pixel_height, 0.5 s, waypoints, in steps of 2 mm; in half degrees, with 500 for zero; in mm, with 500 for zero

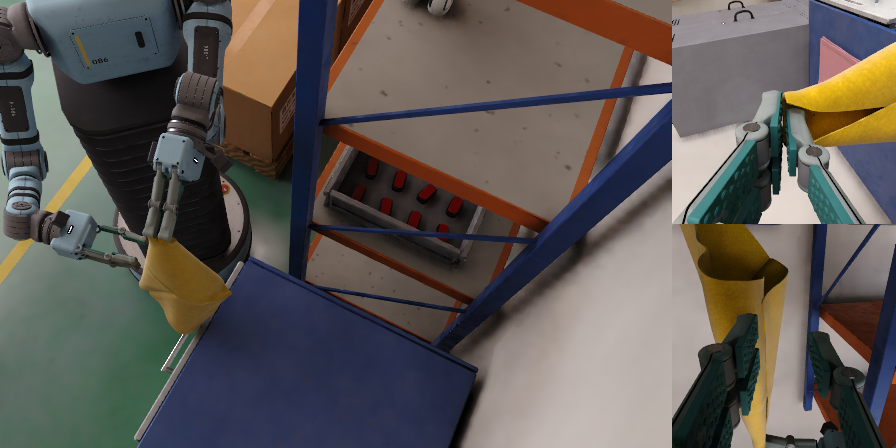R -302 1148 441, 97 -1 -24, 24 0 97, 36. L -203 915 389, -20 29 -94, 20 95 25, 2. Camera 2367, 8 91 41, 100 -8 0

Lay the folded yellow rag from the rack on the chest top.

R151262609500500500500 L160229726500500500499
